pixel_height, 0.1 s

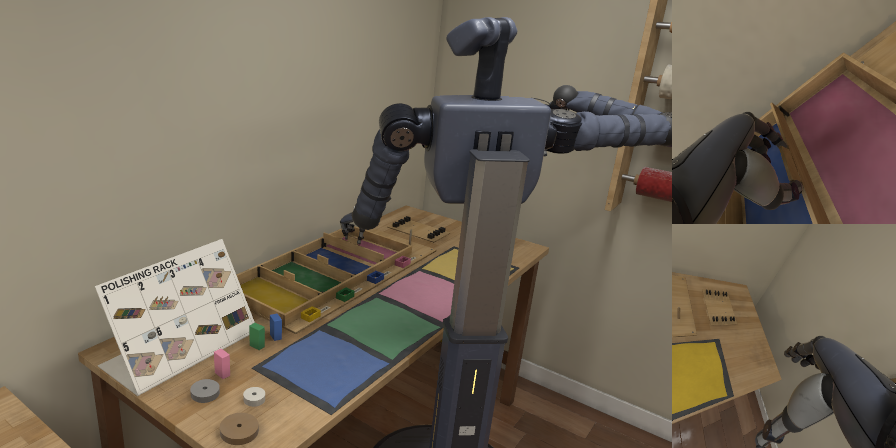R 713 512 2003, 0 100 0, -6 0 100, 96, tips 15 -12 123, 21 106 124, 4 106 125, -13 107 122, -28 104 102. L 98 922 2117, 0 100 0, 77 0 -64, 29, tips 15 -17 124, 15 -76 125, 6 -45 63, -10 -43 56, -22 -42 51. Base. Camera 1009, 1 38 93, 100 -4 0

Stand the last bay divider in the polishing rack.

R537147497t500500500 L351239081500500500485t501485497i501514498m500500500r500501500l501501501 B500500500
